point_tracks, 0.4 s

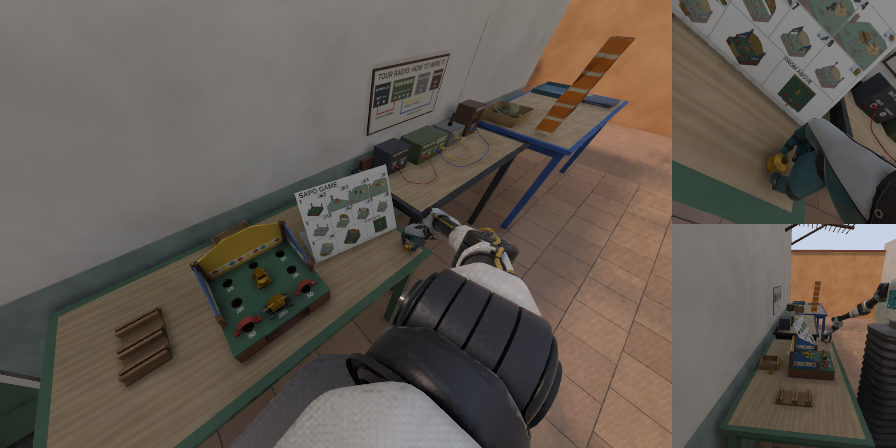R 310 93 961, 0 70 72, -56 -59 58, 17, tips 15 24 124, 15 68 126, 6 43 74, -10 40 66, -21 39 59. Base. Head -46 46. Camera 784, 0 -69 -72
0: (414.4, 225.3, 0.875)
1: (410.5, 247.4, 0.950)
2: (404.2, 241.8, 0.971)
3: (0.015, 0.024, 0.124)
4: (0.015, 0.068, 0.126)
5: (0.006, 0.043, 0.074)
6: (-0.010, 0.040, 0.066)
7: (-0.021, 0.039, 0.059)
base: (0.000, 0.000, 0.000)
head: (-0.800, 0.801)

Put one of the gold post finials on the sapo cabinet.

0: (414.4, 225.3, 0.875)
1: (409.1, 246.1, 0.955)
2: (405.6, 243.1, 0.967)
3: (0.016, 0.032, 0.123)
4: (0.016, 0.059, 0.124)
6: (-0.010, 0.040, 0.065)
